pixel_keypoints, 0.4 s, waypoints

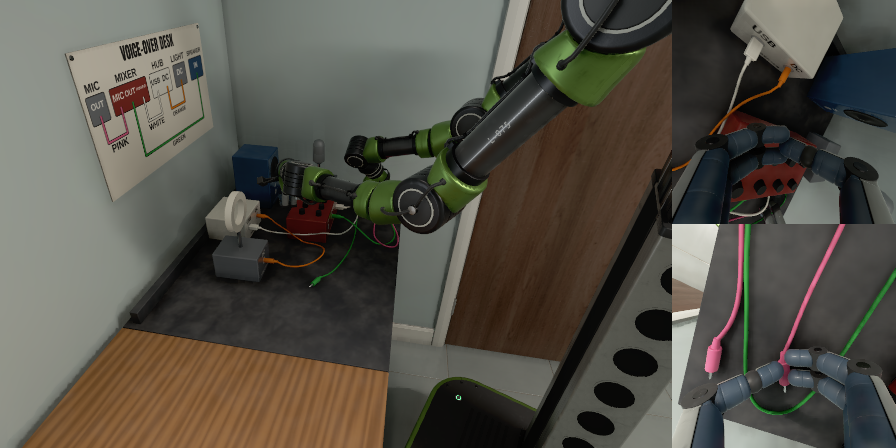R 126 -43 1334, -3 82 57, -93 18 -32, 2, tips 0 -9 128, 12 9 131, -12 11 131. L -148 -78 1149, -22 40 89, -22 -91 36, 0, tips 0 4 129, 12 -4 130, -12 -3 130. Base. Camera 688, 2 -84 -54

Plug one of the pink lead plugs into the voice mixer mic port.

R539436504540483505531484502t500498500i500499500m500498499 L453426501t500499499i500501499m500501499 B500500500
